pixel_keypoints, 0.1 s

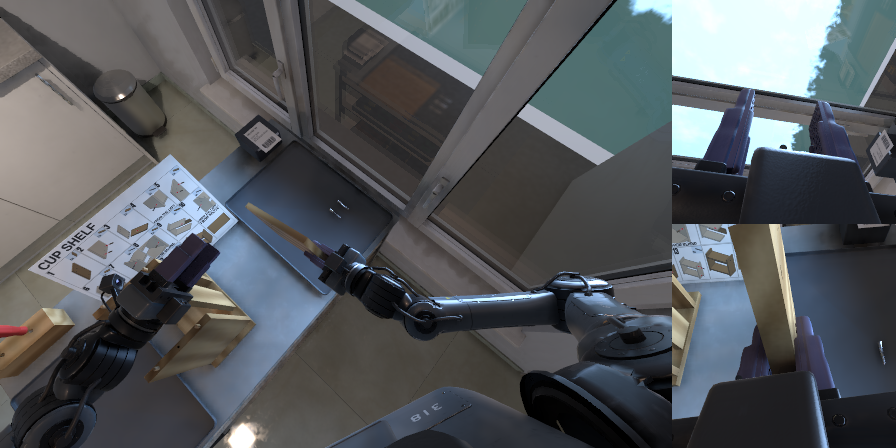R -52 65 690, -69 -36 63, 59 -79 20, 20. L -219 40 475, 59 -76 27, 0 33 94, 47. Base. Camera 945, 0 -33 -94

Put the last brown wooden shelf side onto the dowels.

R511569482472539484477530482 L311626500 B500500500
